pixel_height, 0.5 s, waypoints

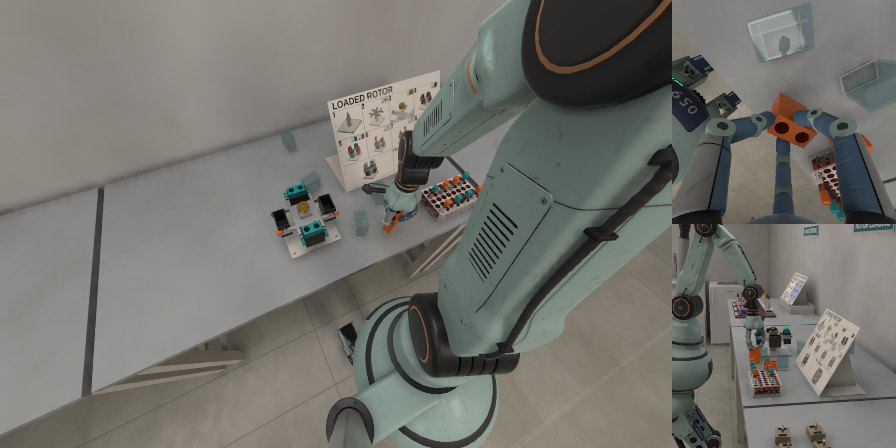R 169 564 346, 1 100 0, 61 0 79, 27, tips 0 -20 145, 19 10 146, -20 10 146. Base. Camera 665, 0 87 50, 100 0 0

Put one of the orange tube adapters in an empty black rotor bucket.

R367193191500440500485t500512494i480490489m520490489 B500500500
